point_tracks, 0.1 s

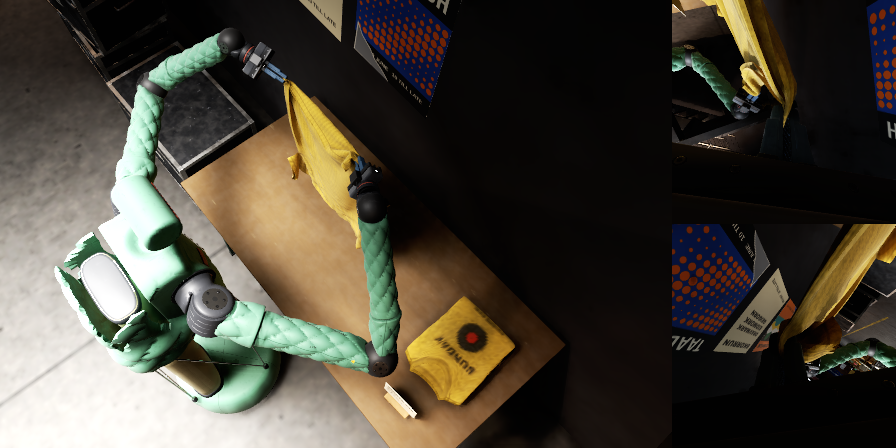R 73 -191 1710, -13 -71 70, -55 64 54, 4. L -174 -477 1824, 82 58 -3, 56 -81 -18, 5. Base. Camera 2184, -3 -44 -90
0: (365.5, 186.7, 1.627)
1: (361.0, 158.1, 1.704)
2: (356.6, 163.5, 1.717)
10: (252.0, 56.3, 1.828)
11: (283.8, 73.9, 1.822)
12: (279.7, 80.3, 1.827)
base: (0.000, 0.000, 0.000)

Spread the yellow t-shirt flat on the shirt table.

0: (365.5, 186.7, 1.627)
1: (360.6, 158.6, 1.705)
2: (356.9, 163.1, 1.716)
10: (251.9, 56.2, 1.828)
11: (283.4, 74.5, 1.822)
12: (280.0, 79.7, 1.826)
